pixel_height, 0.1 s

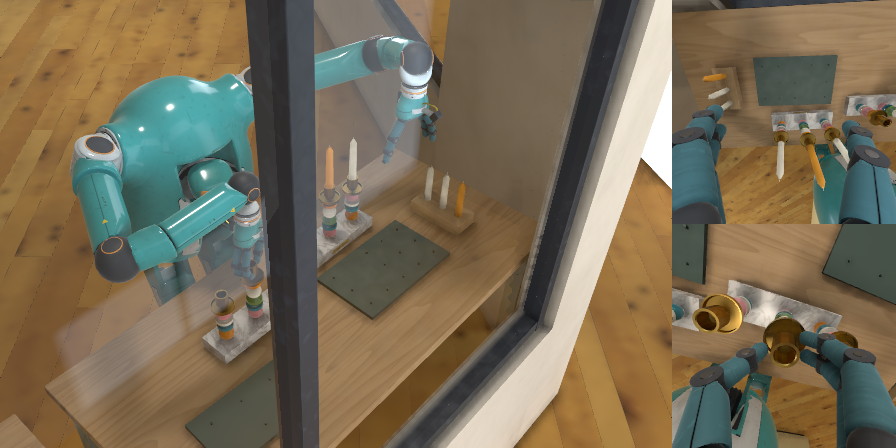R -188 1225 1222, 0 100 -1, -38 -1 -93, 34, tips 0 -26 145, 12 25 147, -12 25 147. L 184 1037 1447, 0 100 0, -74 0 -67, 126, tips 0 75 145, 12 -74 147, -12 -74 147. Base. Camera 1432, 1 67 75, 100 -1 0

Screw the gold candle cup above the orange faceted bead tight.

R251265207500449500499t500501500i500500500m500501500 L408144394 B500500500
